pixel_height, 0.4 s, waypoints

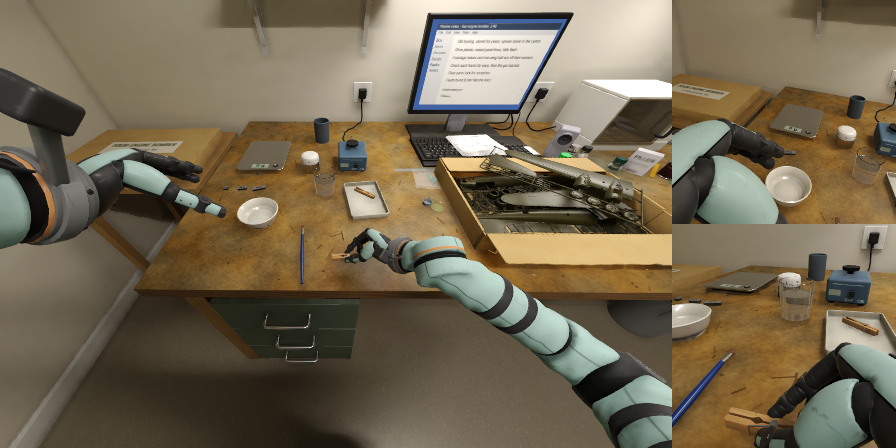R 28 404 296, -70 71 2, 3 0 100, 2, tips 13 28 105, 13 48 106, 5 36 60. L -163 167 222, 59 67 45, 62 -1 -79, 81, tips 13 10 103, 18 -89 104, 3 -89 105. Camera 451, 0 72 70, 100 0 0

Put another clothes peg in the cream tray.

R349252050500500500498t501507498i501494498m500500496 L203188284
